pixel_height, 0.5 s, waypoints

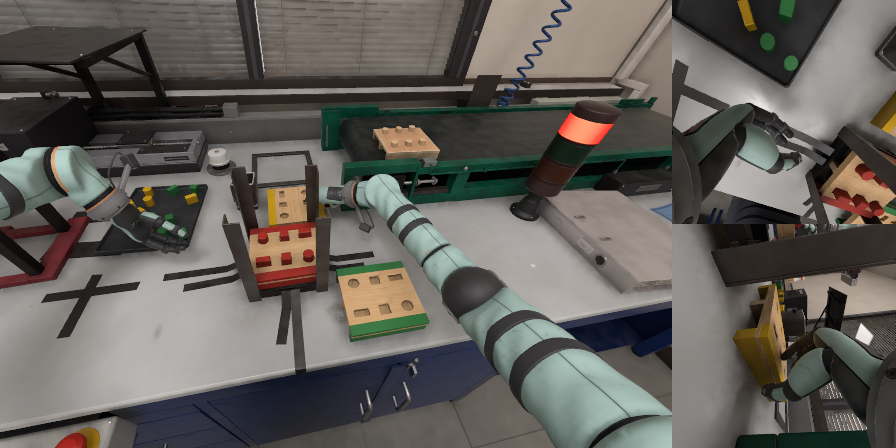R -30 464 566, -32 74 59, -94 -34 -7, 27, tips 13 12 105, 13 66 105, 6 37 62. L -295 405 362, 92 40 -4, 40 -92 -1, 21, tips 13 -23 104, 20 -56 105, 6 -56 106. Base. Head -12 32. Camera 495, 3 69 72, 100 -4 0

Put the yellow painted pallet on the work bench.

R317203027500500500493t500505500i500495500m500500499 L181239090500500500499t500499500i500500500m500500500 B500500500
